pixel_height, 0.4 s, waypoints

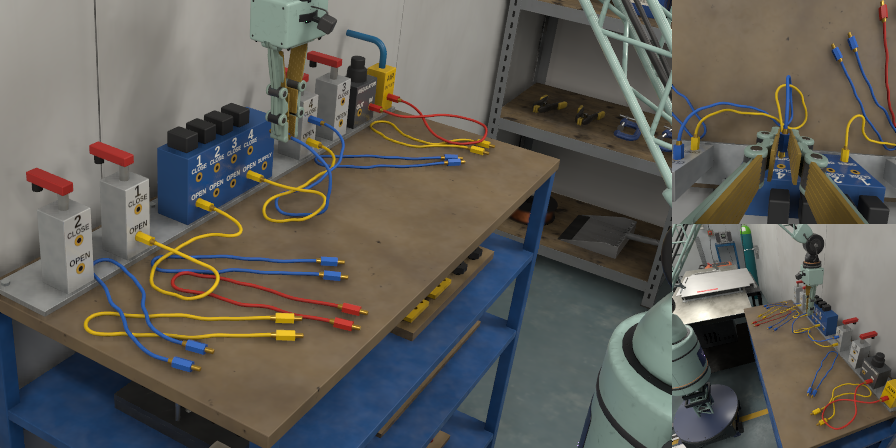R -36 658 1539, 2 100 -1, -57 0 -82, 15. Base. Camera 823, 4 48 87, 100 -9 0

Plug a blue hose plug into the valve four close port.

R270146117501494502485 B500500500
